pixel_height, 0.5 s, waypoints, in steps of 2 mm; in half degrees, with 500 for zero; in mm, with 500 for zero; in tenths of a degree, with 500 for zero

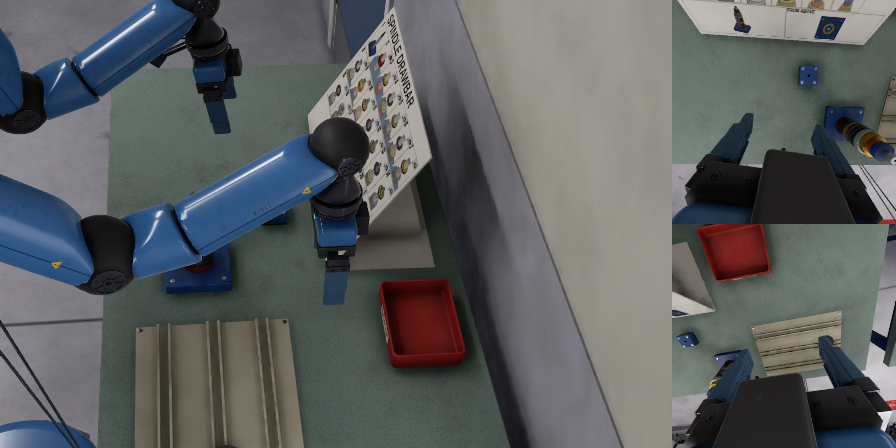R 57 1043 934, 0 100 0, 13 0 -99, 94. L -121 1116 1357, 18 98 0, -3 0 -100, 84. Base. Camera 2175, 5 71 70, 100 -6 0

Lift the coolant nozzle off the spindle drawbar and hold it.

R328267566 L211114529496523475494 B500500500
